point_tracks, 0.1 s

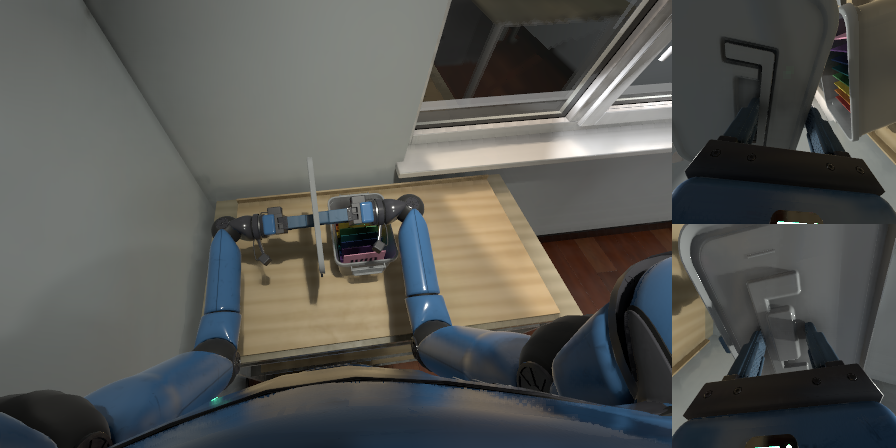R -37 -13 693, -99 11 -7, 6 -5 -100, 57. L -60 -8 738, 99 -11 7, -6 5 100, 65. Base. Camera 854, 0 -54 -84
0: (367.8, 212.4, 0.701)
1: (320.0, 218.7, 0.731)
2: (320.2, 216.5, 0.654)
10: (266.2, 225.0, 0.730)
11: (312.4, 220.8, 0.780)
12: (311.8, 218.8, 0.695)
base: (0.000, 0.000, 0.000)

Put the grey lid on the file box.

0: (367.4, 212.4, 0.700)
1: (319.6, 218.8, 0.738)
2: (319.9, 216.2, 0.647)
10: (266.5, 225.1, 0.729)
11: (312.5, 220.7, 0.774)
12: (312.1, 219.1, 0.702)
